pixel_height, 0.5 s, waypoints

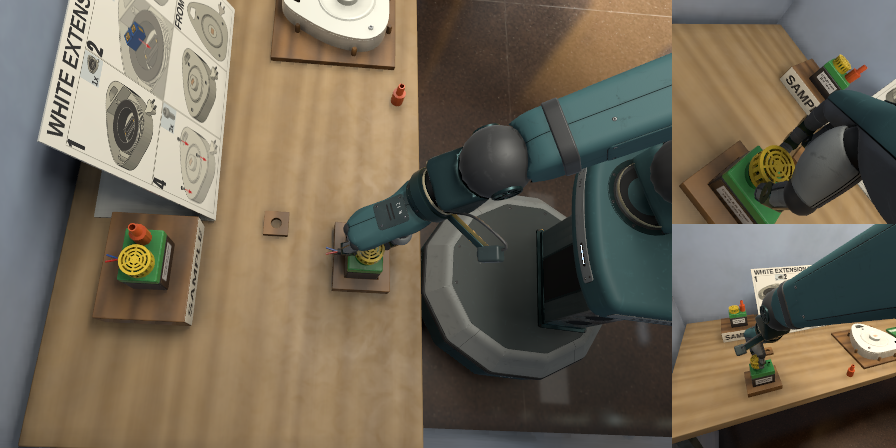R 94 660 182, 0 100 0, -98 0 -21, 21, tips 15 20 124, 14 68 125, 7 45 62. Camera 769, 7 95 31, 100 -7 0

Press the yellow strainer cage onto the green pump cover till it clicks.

R366249102500500500485t502527492i504474491m500500500
